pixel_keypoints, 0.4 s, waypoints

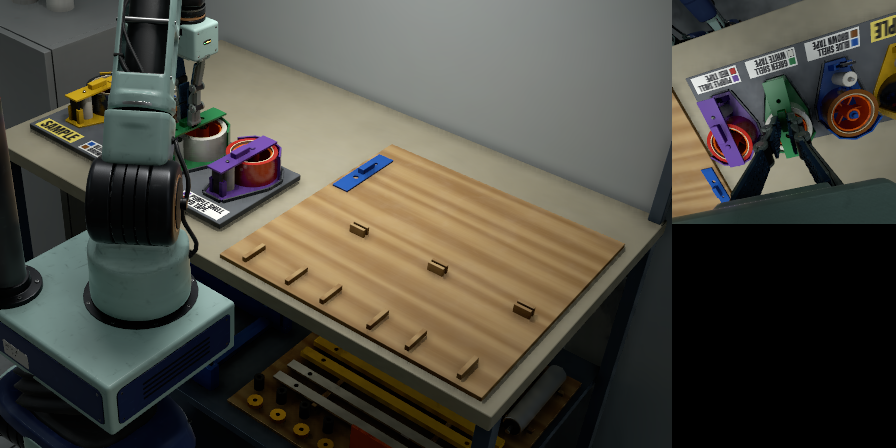R -269 -205 1746, -7 83 56, -79 -39 48, 13. Base. Camera 954, 7 -82 -57

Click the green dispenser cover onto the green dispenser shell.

R352249503357341505350336501 B500500500
